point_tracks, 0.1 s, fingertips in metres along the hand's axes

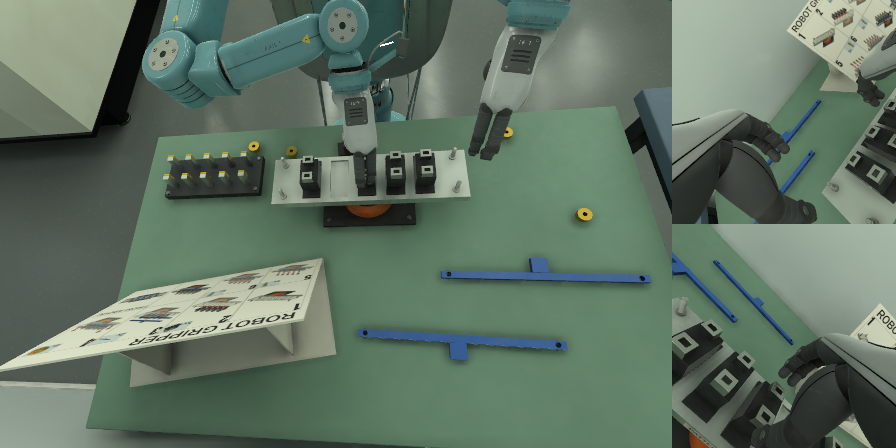R 55 -117 612, 13 36 92, 2 93 -36, 63, tips 15 8 125, 21 85 125, 4 86 125. L 219 -144 495, 13 36 92, 27 -91 32, 63, tips 15 -8 125, 22 -86 125, 5 -85 125. Base. Camera 678, -13 -36 -92
0: (361.1, 117.1, 0.501)
1: (363.4, 140.7, 0.627)
2: (365.8, 179.4, 0.597)
3 thumb: (0.015, 0.008, 0.125)
4 index: (0.021, 0.085, 0.125)
5 middle: (0.004, 0.086, 0.125)
10: (510.8, 61.4, 0.384)
11: (485.1, 104.6, 0.508)
12: (477.7, 149.7, 0.482)
13 thumb: (0.015, -0.008, 0.125)
14 index: (0.022, -0.086, 0.125)
15 middle: (0.005, -0.085, 0.125)
base: (0.000, 0.000, 0.000)

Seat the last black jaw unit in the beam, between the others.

0: (356.2, 100.0, 0.481)
1: (355.3, 128.5, 0.608)
2: (366.3, 166.9, 0.576)
3 thumb: (0.015, 0.007, 0.124)
4 index: (0.021, 0.086, 0.125)
10: (510.4, 61.1, 0.384)
11: (484.9, 104.3, 0.508)
12: (477.4, 149.7, 0.482)
15 middle: (0.005, -0.086, 0.125)
